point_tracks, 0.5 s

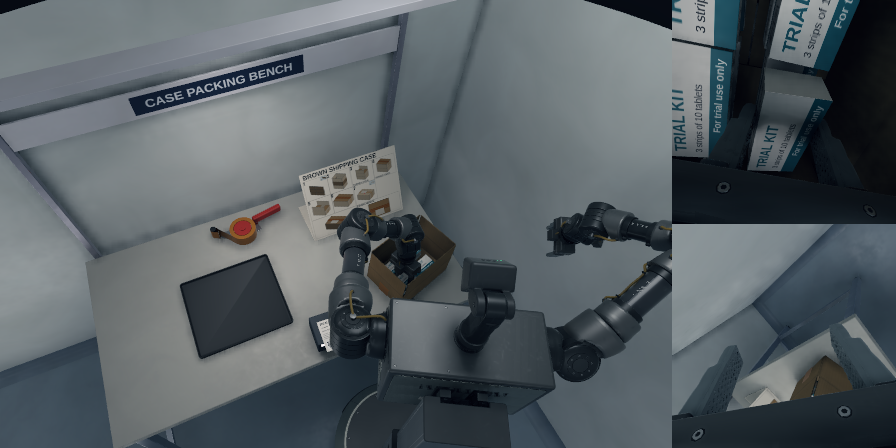R 707 57 1509, 2 20 98, -10 98 -20, 80. L 260 211 1754, 5 69 72, 67 51 -54, 49. Base. Camera 1649, 2 -55 -83
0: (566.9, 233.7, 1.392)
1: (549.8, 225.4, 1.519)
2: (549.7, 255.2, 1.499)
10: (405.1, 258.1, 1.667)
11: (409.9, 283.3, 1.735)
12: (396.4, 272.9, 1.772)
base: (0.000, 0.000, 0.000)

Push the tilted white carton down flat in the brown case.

0: (567.1, 233.7, 1.392)
1: (550.0, 225.4, 1.520)
2: (549.8, 255.2, 1.500)
10: (409.6, 256.0, 1.688)
11: (409.4, 283.0, 1.749)
12: (397.8, 274.4, 1.779)
